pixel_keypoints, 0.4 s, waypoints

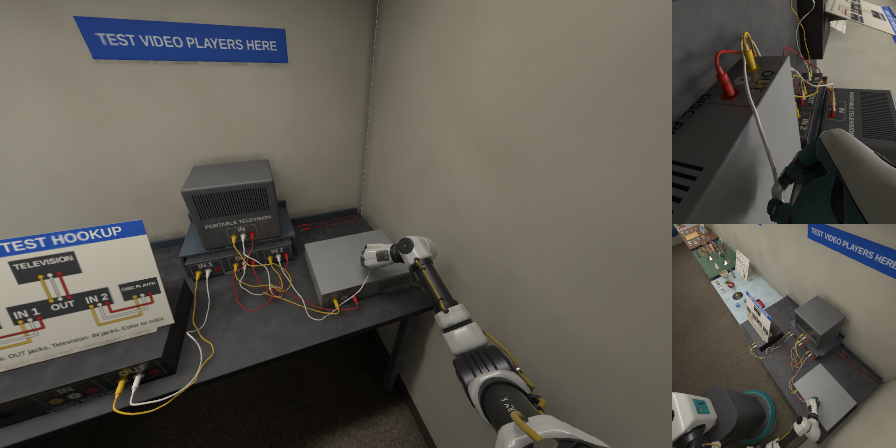R 115 134 814, -16 16 97, -98 11 -18, 1, tips 15 36 124, 16 59 126, 6 44 65, -10 42 58, -22 41 52. Base. Head -21 32. Camera 688, 1 -83 -56

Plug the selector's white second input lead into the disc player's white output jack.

R544615329529604353527605354t501506498i501494498m500500500r500500499l500500500 B500500500
